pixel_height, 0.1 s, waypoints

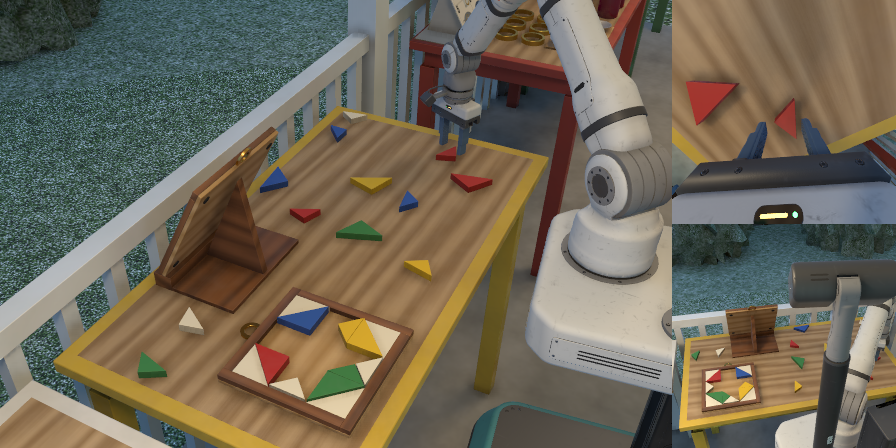R 269 919 1545, 0 100 0, -61 0 80, 49. Base. Camera 960, 0 60 80, 100 1 0

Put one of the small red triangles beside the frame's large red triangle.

R451144038500500500503 B500500500
